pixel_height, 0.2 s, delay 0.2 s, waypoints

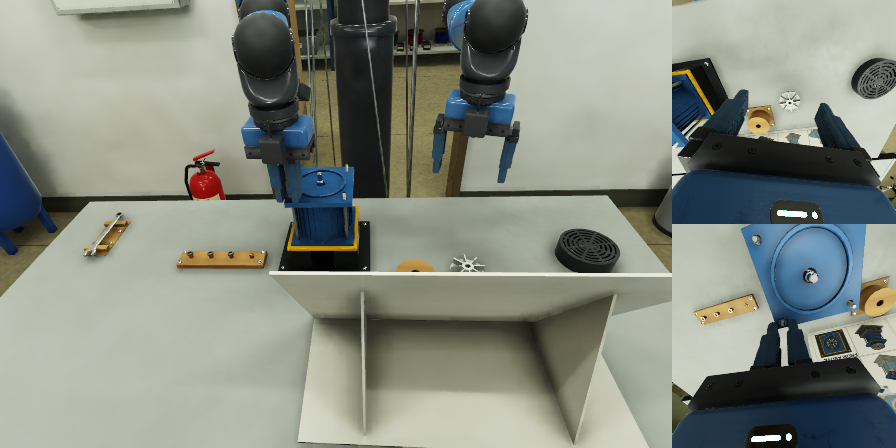R -98 354 527, 0 100 0, 99 0 -16, 15. L 202 356 573, 0 100 0, 92 0 -38, 94. Camera 525, -4 63 78, 100 6 0

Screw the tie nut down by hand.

R290191170500453500500 L468167169500500500500
